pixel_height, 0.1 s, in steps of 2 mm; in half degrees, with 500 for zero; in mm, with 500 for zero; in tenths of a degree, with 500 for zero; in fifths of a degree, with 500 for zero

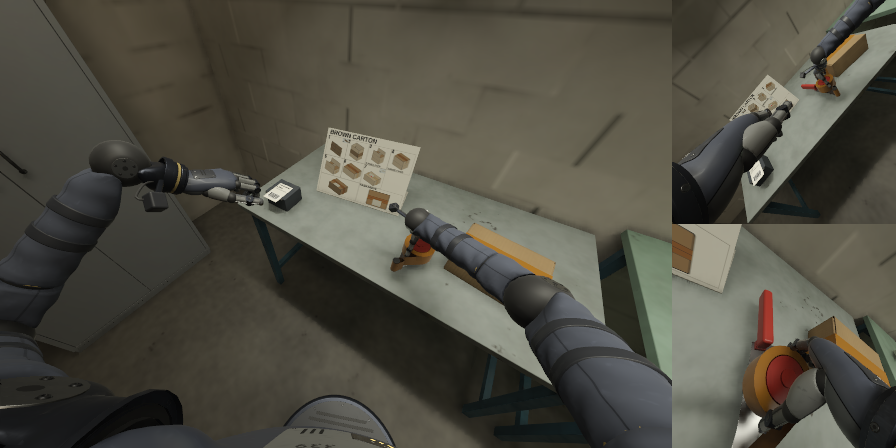R 300 662 505, -1 100 -6, 79 5 61, 96, tips 17 -14 122, 22 106 123, 4 104 126, -12 100 122, -28 98 106. L -229 379 392, 14 99 10, -80 17 -58, 0, tips 64 -96 80, 23 -81 105, 5 -84 111, -13 -79 106, -32 -68 91. Base. Head 9 47. Camera 1512, 0 73 68, 100 0 0

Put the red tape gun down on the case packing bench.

R416248416501500500494t496529503i497474505m501480500r502492501l500501499 L239211567i500500500m500500500r500500500l500500500 B500500500
